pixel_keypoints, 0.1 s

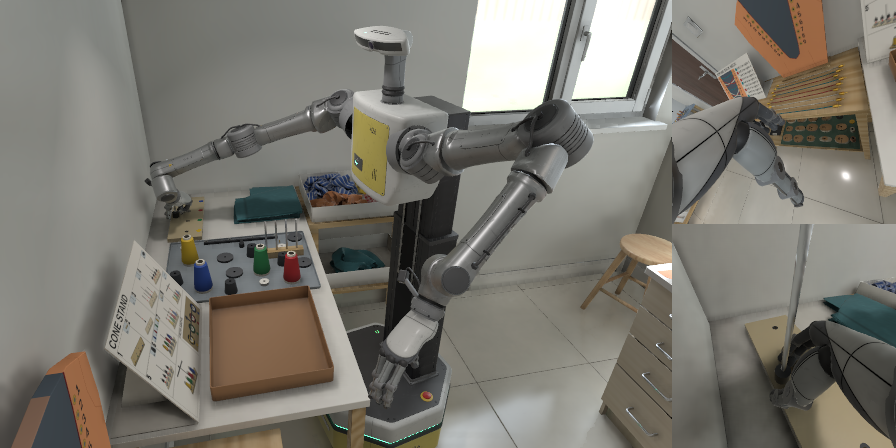R -651 -46 1919, -42 64 64, 55 -39 74, 46, tips 13 19 134, 25 81 136, 6 82 136, -11 44 72. L 119 309 959, -2 87 49, 67 -35 65, 104, tips 9 10 133, 25 -112 135, 6 -113 135, -11 -113 131. Base. Camera 948, 2 -87 -49

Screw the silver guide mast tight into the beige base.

R346451501333485502344478498t501505500i500494500m500494500r500500500 L562659500 B500500500
